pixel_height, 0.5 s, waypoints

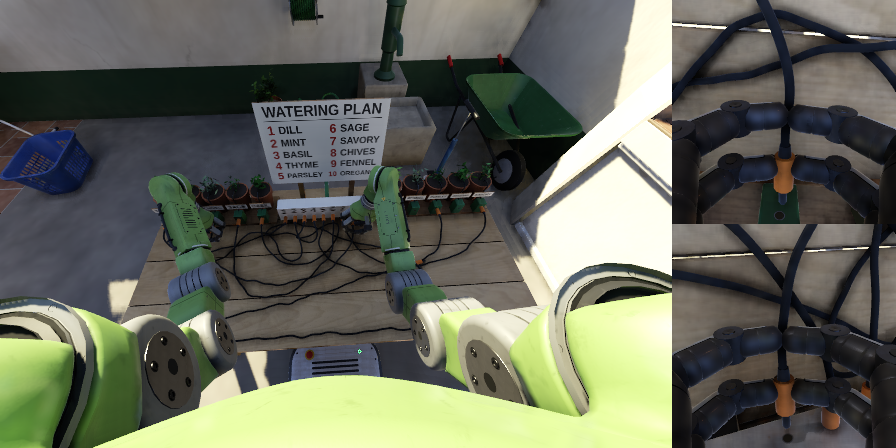R 61 721 425, -30 95 -8, -95 -31 -3, 0, tips 19 -8 132, 18 7 131, -18 11 130, -18 -11 130. L -450 721 389, 0 100 -6, -99 -1 -10, 0, tips 18 9 130, 18 -5 132, -18 -11 130, -18 12 130. Base. Camera 763, 0 85 53, 100 0 0

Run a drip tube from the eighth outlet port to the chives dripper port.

R351227044500500500501t499521482i500470473m500473478r500528477 L212236043t501481485i500529473m500528479r500472479 B500500500
